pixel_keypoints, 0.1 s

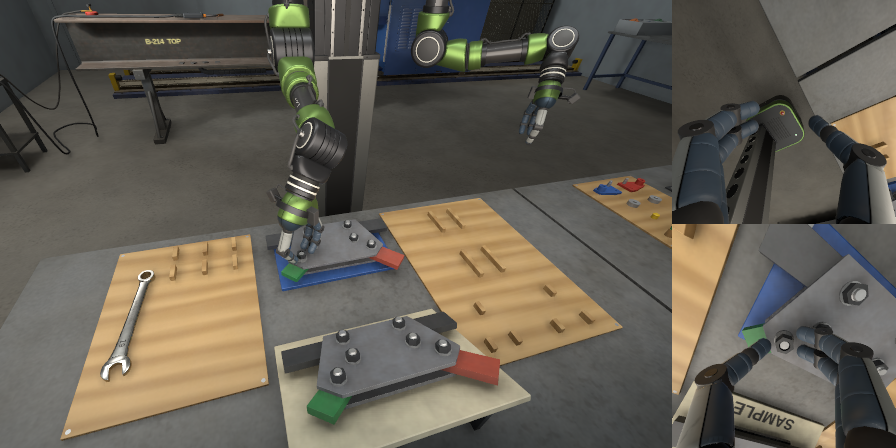R -75 59 681, -2 75 66, 59 -52 62, 28, tips 0 -23 145, 12 22 147, -12 21 146. L 578 -270 951, -4 77 64, -31 60 -74, 55, tips 0 37 146, 12 -35 146, -12 -36 146. Base. Camera 537, 4 -77 -63

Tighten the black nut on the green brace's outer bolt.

R461474500456551496472529503t500500500i500499499m500500500 L708304500692373496688357503i500500500m500500500
